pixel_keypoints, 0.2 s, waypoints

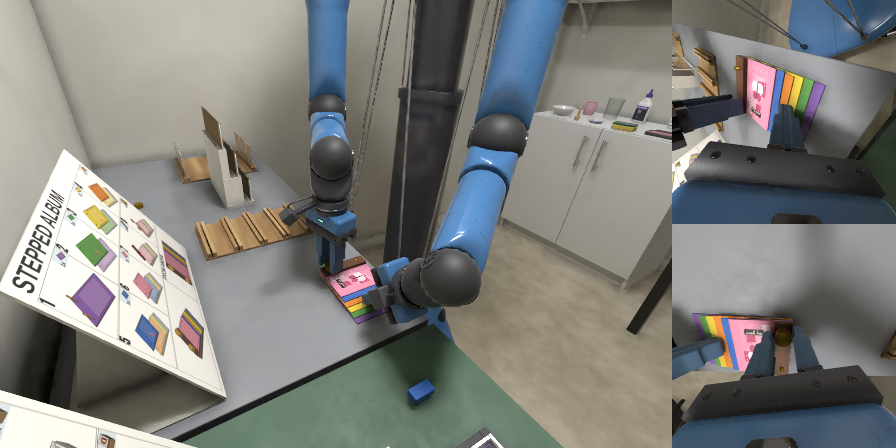R -12 78 692, -2 86 50, -67 -38 64, 28. L 67 139 632, -36 31 88, 33 92 -19, 0. Base. Camera 458, 2 -87 -50

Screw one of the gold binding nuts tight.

R494479500504560511483552489 L569598509536618507533603508 B500500500
